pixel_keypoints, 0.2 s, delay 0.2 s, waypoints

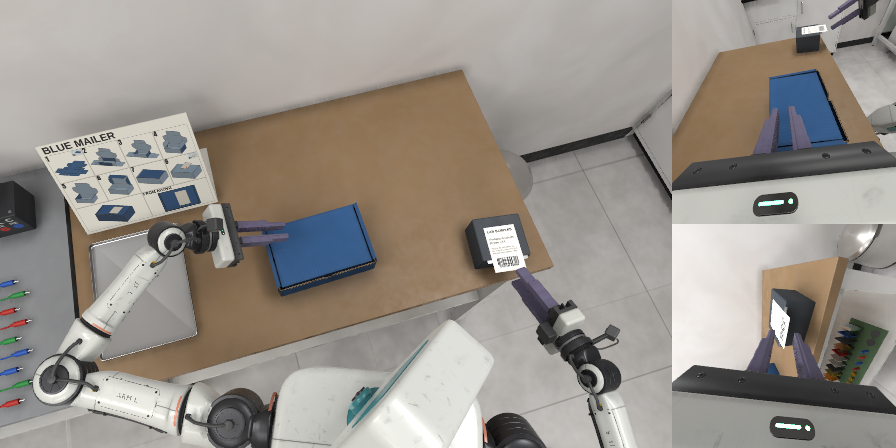R 429 128 1124, -34 -67 66, 5 69 73, 34. L -128 18 1105, 78 -4 62, 30 90 -32, 18. Base. Camera 1181, 1 -37 -93

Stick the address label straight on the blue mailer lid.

R705624520676555519672576518 L396515500 B500500500
